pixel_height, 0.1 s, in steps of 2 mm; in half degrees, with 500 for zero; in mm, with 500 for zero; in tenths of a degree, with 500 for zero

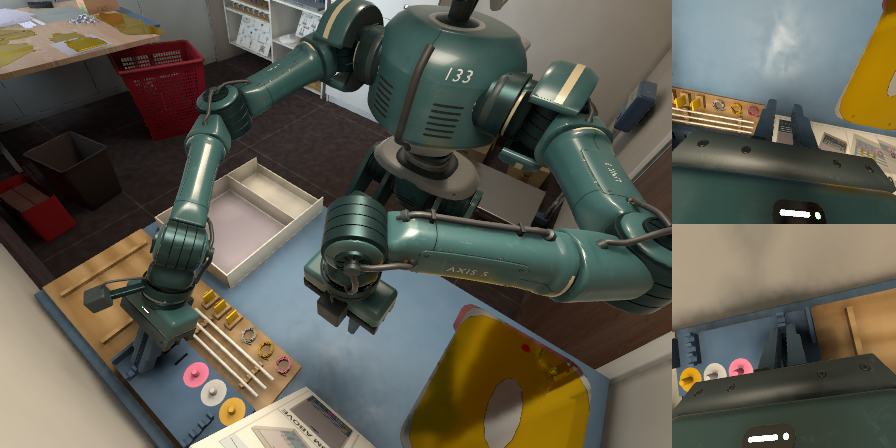R -257 542 184, -35 82 -46, -80 0 60, 9. L 51 448 220, 6 100 7, 80 -1 -60, 22. Base. Camera 1371, 6 74 67, 100 -8 0

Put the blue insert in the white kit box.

R142357417500500500491 B500500500
